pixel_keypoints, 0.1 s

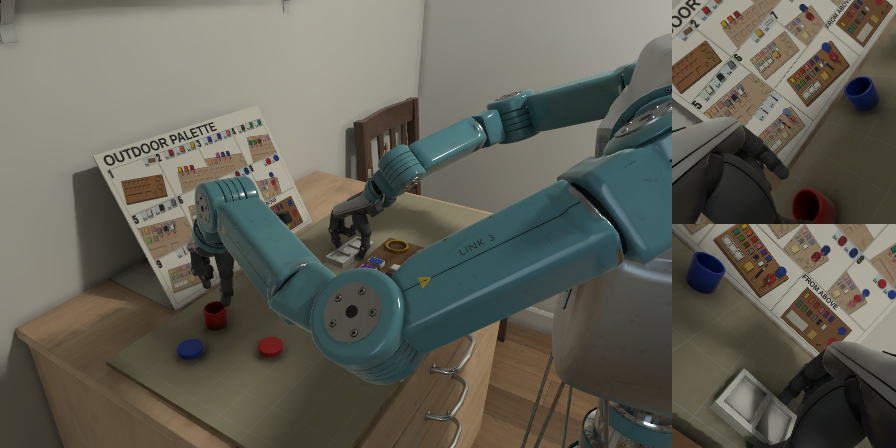R 28 49 1069, 0 89 46, -79 -28 54, 28, tips 16 15 124, 15 73 125, 6 44 74. L -197 107 836, 0 89 45, 65 34 -68, 30, tips 15 -15 124, 15 -78 125, 7 -43 74. Base. Camera 554, 0 -89 -45

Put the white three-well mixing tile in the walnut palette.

R513455500518536504506530496t500508499i501494499m500500499 L367509503384616501367594504t500500500i500500500m500500500
